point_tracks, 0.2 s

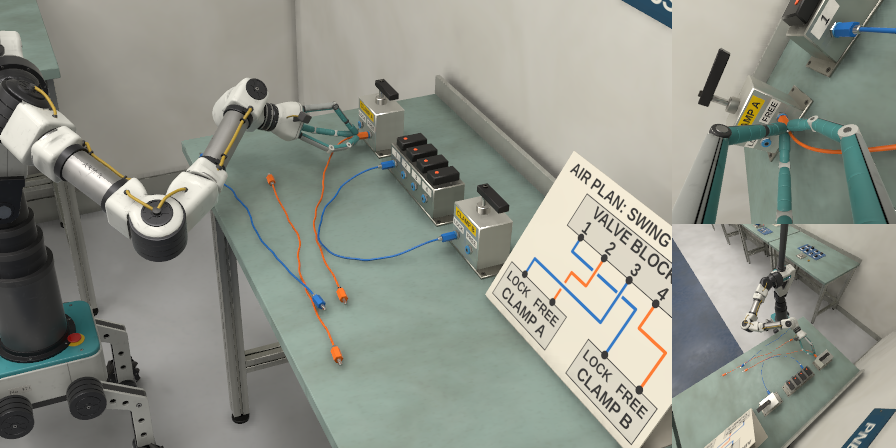R 39 -201 2129, 86 11 51, -34 85 39, 3, tips 0 -2 197, 8 6 198, -9 6 199. Base. Camera 1947, -1 -83 -56
0: (305.7, 123.5, 2.069)
1: (354.6, 127.9, 2.125)
2: (351.0, 137.0, 2.134)
3: (0.000, -0.002, 0.197)
4: (0.008, 0.006, 0.198)
5: (-0.009, 0.006, 0.199)
base: (0.000, 0.000, 0.000)

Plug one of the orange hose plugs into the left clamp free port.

0: (309.9, 123.3, 2.071)
1: (358.5, 127.7, 2.128)
2: (355.5, 135.8, 2.135)
3: (0.000, -0.004, 0.197)
4: (-0.001, -0.001, 0.196)
5: (0.001, -0.001, 0.196)
